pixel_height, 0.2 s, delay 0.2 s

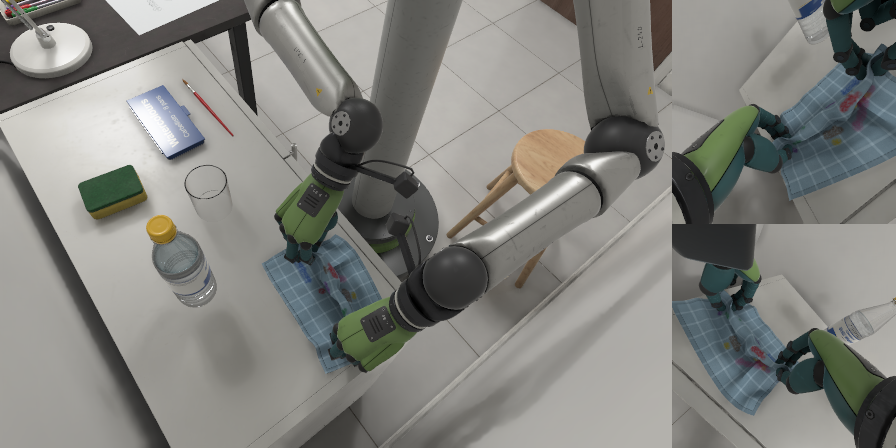R 1 643 306, -2 100 -3, -61 -3 -79, 0, tips 16 44 122, 23 56 125, 6 56 124, -10 43 56, -22 42 51. L 75 672 168, 3 100 1, 91 -3 41, 1, tips 16 -42 121, 23 -57 123, 6 -58 123, -10 -40 59, -21 -40 53. Camera 684, 6 87 48, 100 -6 0

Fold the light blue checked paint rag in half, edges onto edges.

R310250041t501506498i499495498m500497499r500500500l500500501 L357338023500500499499t500496499i500502500m500502500r500499498l500499499
